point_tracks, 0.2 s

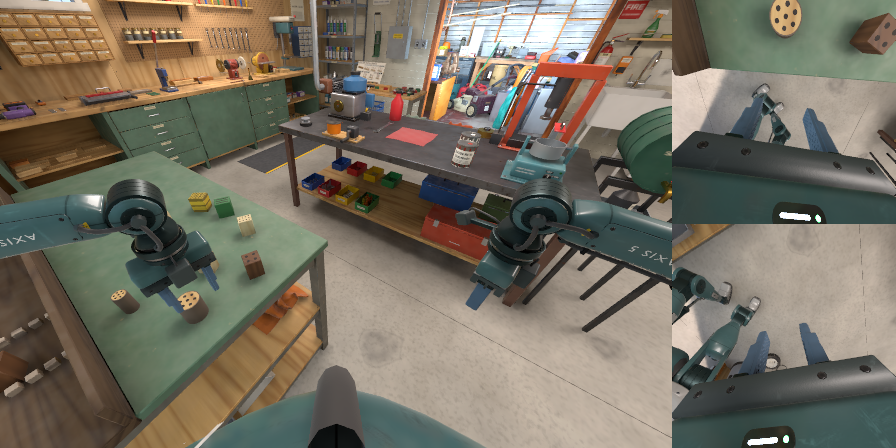R 276 135 454, 0 76 65, 72 -45 53, 43. L -271 136 456, 0 76 64, 70 -46 54, 57. Base. Head 0 40. Camera 587, 0 -77 -64
0: (507.8, 250.3, 0.377)
1: (471.6, 303.4, 0.438)
2: (484.4, 283.5, 0.471)
10: (166.6, 250.5, 0.379)
11: (214.7, 281.5, 0.477)
12: (173.8, 306.2, 0.435)
base: (0.000, 0.000, 0.000)
head: (0.001, 0.696)

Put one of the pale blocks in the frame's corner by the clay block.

0: (507.4, 250.1, 0.377)
1: (471.3, 303.2, 0.438)
2: (484.2, 283.3, 0.472)
10: (166.9, 250.3, 0.379)
11: (214.9, 281.3, 0.478)
12: (174.0, 306.0, 0.436)
base: (0.031, -0.022, 0.119)
